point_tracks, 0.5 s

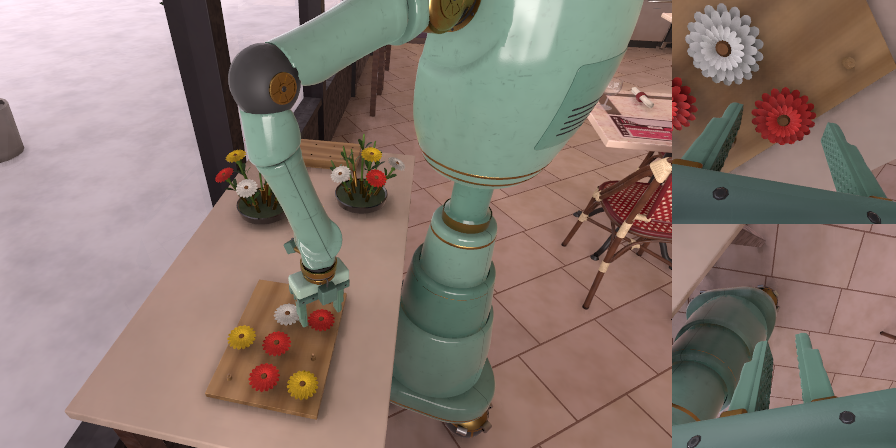R 410 -369 1312, 0 77 63, 69 -46 56, 22. L -32 186 846, 0 77 63, 88 -31 37, 69. Base. Camera 1551, 0 -77 -63
0: (468.5, 72.7, 1.236)
1: (457.4, 111.8, 1.300)
2: (463.9, 108.0, 1.324)
10: (318.1, 271.6, 0.770)
11: (338.3, 303.4, 0.862)
12: (300.4, 319.8, 0.829)
base: (0.000, 0.000, 0.000)

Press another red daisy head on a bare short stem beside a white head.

0: (468.5, 72.7, 1.236)
1: (457.3, 111.8, 1.301)
2: (463.9, 108.0, 1.324)
10: (318.6, 277.9, 0.778)
11: (338.0, 309.0, 0.870)
12: (301.7, 324.9, 0.838)
